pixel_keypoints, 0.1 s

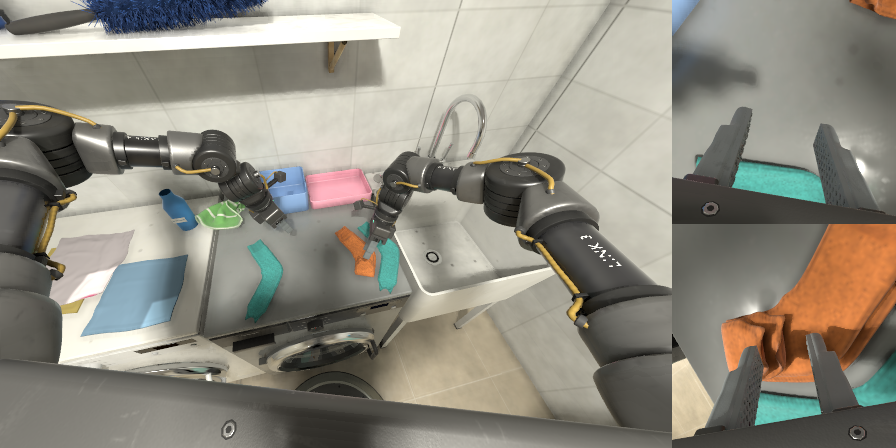R 101 87 718, -31 82 49, 13 -47 87, 34. L -161 -2 689, 27 44 85, 62 60 -51, 48. Base. Head 5 50. Camera 947, 0 -64 -77

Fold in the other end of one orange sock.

R547491493530541515531525509 L426467500 B500500500
